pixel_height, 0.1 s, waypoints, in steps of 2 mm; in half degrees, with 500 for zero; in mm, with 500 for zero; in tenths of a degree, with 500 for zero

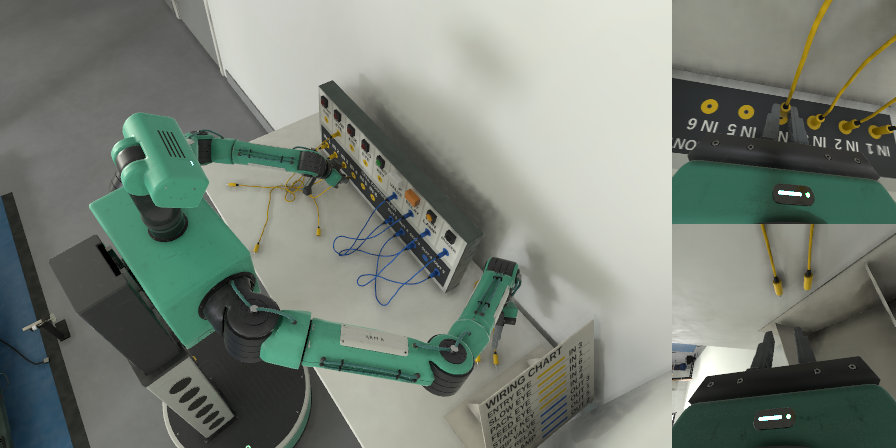R 420 1221 448, -9 77 -63, 99 0 -13, 30. L 34 1258 1068, 55 76 35, -54 0 84, 13. Base. Camera 2127, 0 82 57, 100 0 0

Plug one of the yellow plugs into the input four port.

R486342453500500500500 L344177434500500500488 B501500500
